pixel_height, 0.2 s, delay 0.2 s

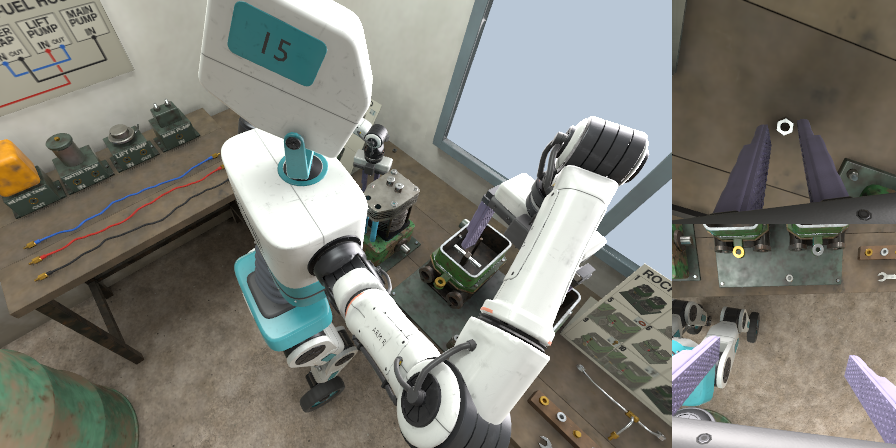R 270 500 264, 0 100 0, 49 0 -87, 128. L 134 999 885, -1 100 0, 93 0 -38, 28. Base. Camera 1036, 0 81 58, 100 -1 0

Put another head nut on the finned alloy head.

R499271536 L368189033500515499500 B500500500
